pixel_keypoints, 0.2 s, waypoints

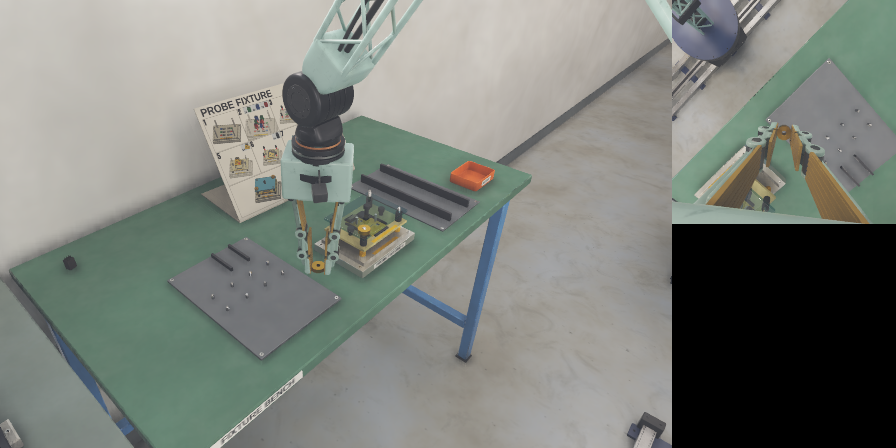R -35 71 954, -2 81 58, -100 -6 5, 25. Base. Camera 710, 1 -82 -57

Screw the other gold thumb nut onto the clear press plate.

R488444509496522509479522506 B500500500
